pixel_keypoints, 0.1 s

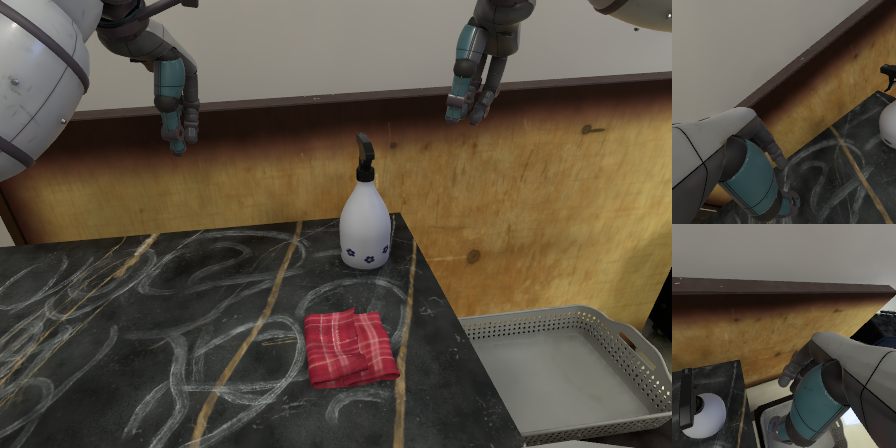R 193 -175 632, -24 87 44, 55 -25 80, 45, tips 21 25 154, 30 90 155, 6 91 155. L -230 -133 624, 3 89 46, 2 46 -89, 22, tips 21 -26 153, 23 -83 155, 8 -55 93. Camera 1228, -3 -86 -50

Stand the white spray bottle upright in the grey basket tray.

R643209480599335507617331492t500500499i500499500m500498500 L327243501338375500348366494t500498500i500501500m500500500
